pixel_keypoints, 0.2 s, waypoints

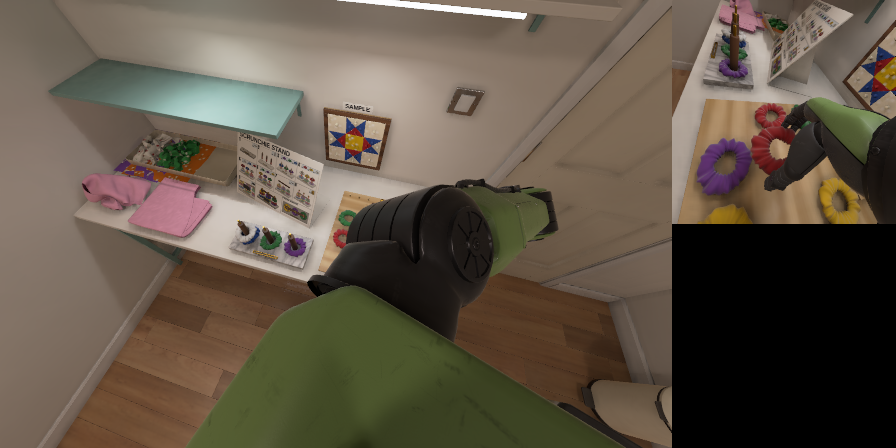R 137 72 867, -13 62 77, -67 -63 40, 81, tips 15 -2 125, 24 94 125, 6 94 126, -10 43 56. Base. Head -58 60. Camera 1640, 0 -50 -87

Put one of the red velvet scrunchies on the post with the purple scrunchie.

R531495482531534489515512482t500510501i499494501m500497500r500500500
